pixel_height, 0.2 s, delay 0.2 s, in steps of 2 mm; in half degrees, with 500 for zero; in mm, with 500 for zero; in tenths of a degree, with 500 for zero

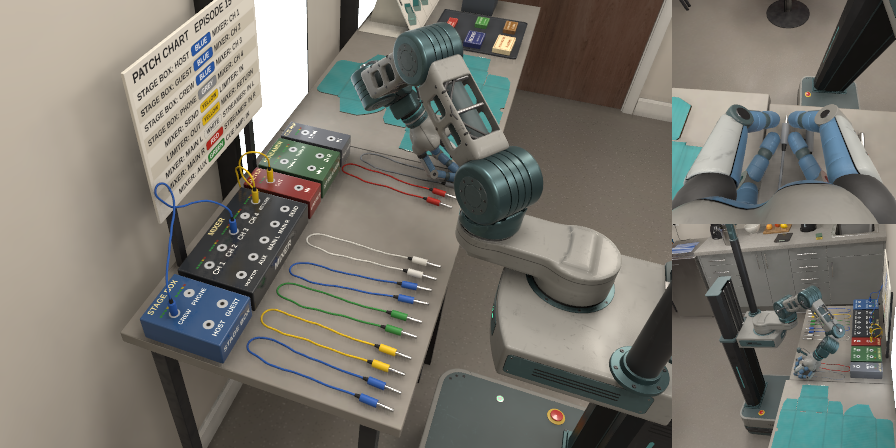R 306 879 1129, 66 72 -19, -69 49 -53, 23, tips 0 -21 157, 21 0 157, 0 21 157, -21 0 157. Base. Camera 1758, 1 68 73, 100 -2 0

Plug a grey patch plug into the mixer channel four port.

R459169438500510499501t500500501i500500500m500500500r500500500 B500500500
